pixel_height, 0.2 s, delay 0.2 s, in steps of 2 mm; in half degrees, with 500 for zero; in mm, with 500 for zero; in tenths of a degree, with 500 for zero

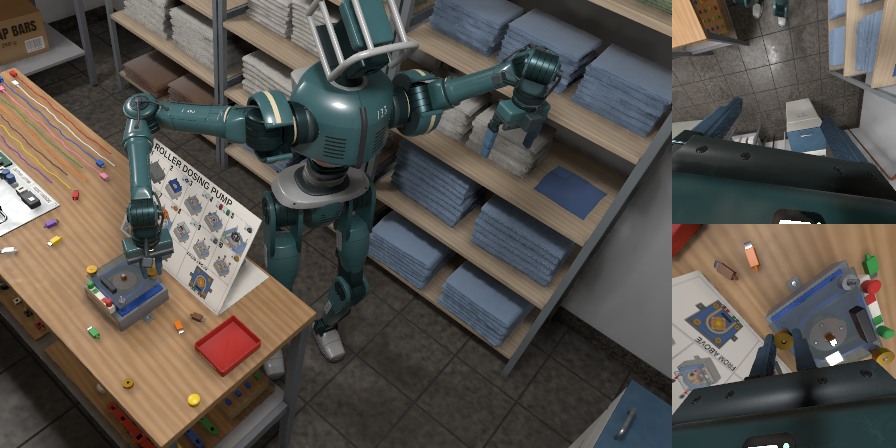R -317 1230 948, 0 100 -1, -89 -1 -45, 24. L 497 815 1063, 0 100 0, 91 0 41, 110. Base. Camera 2206, 9 72 69, 99 -12 0

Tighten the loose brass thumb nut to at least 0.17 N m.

R150270488500612498490 L506146695 B500500500
